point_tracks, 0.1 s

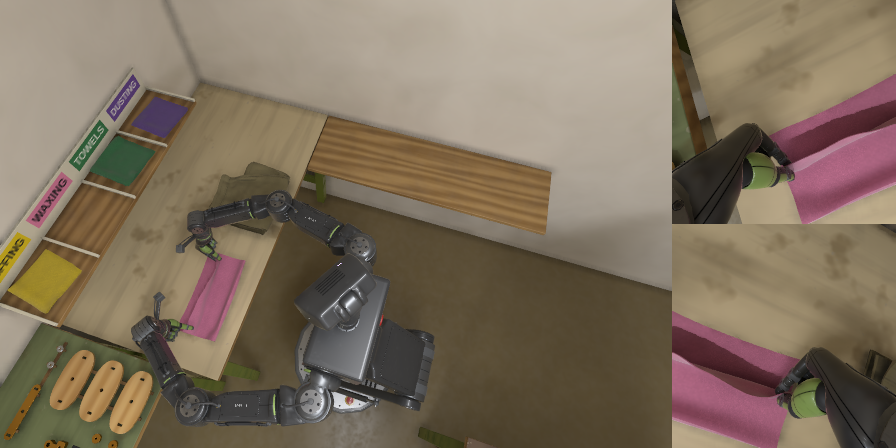R -462 135 1456, 48 69 54, -72 -3 69, 0, tips 9 41 124, 18 50 125, 7 45 62, -10 43 56, -22 42 51. L -530 370 1349, 63 28 73, 77 -11 -63, 0, tips 14 -39 126, 17 -54 126, 7 -45 63, -10 -43 56, -22 -42 51. Base. Camera 1429, 0 -41 -91
0: (194.3, 237.2, 1.391)
1: (216.9, 258.2, 1.449)
2: (214.3, 257.6, 1.463)
3: (0.009, 0.041, 0.124)
4: (0.018, 0.050, 0.125)
5: (0.007, 0.045, 0.062)
6: (-0.010, 0.043, 0.056)
7: (-0.022, 0.042, 0.051)
10: (154.4, 323.5, 1.262)
11: (188.7, 326.5, 1.343)
12: (185.7, 326.2, 1.355)
13: (0.014, -0.039, 0.126)
14: (0.017, -0.054, 0.126)
15: (0.007, -0.045, 0.063)
16: (-0.010, -0.043, 0.056)
17: (-0.022, -0.042, 0.051)
base: (0.000, 0.000, 0.000)

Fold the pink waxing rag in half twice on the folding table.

0: (194.3, 237.2, 1.391)
1: (216.9, 258.1, 1.449)
2: (214.3, 257.6, 1.463)
3: (0.016, 0.053, 0.120)
4: (0.019, 0.040, 0.121)
6: (-0.011, 0.042, 0.056)
7: (-0.021, 0.041, 0.052)
10: (154.4, 323.5, 1.262)
11: (188.6, 326.5, 1.343)
12: (185.7, 326.1, 1.356)
13: (0.017, -0.056, 0.121)
14: (0.019, -0.038, 0.120)
17: (-0.021, -0.042, 0.051)
